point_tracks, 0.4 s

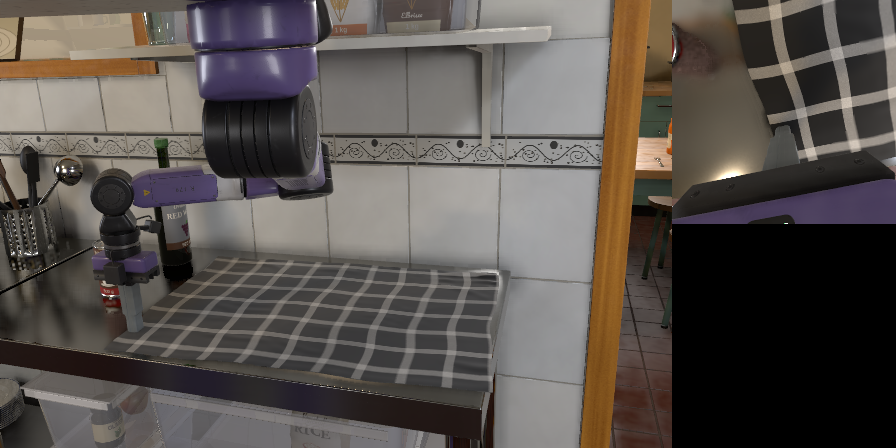R -383 191 1204, 5 95 30, 96 4 -28, 0. Camera 1416, -5 -95 -30
0: (124.7, 264.4, 1.168)
1: (129.6, 322.7, 1.207)
2: (138.8, 323.5, 1.201)

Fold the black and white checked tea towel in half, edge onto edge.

0: (118.3, 263.4, 1.178)
1: (123.5, 321.1, 1.217)
2: (132.4, 322.1, 1.212)
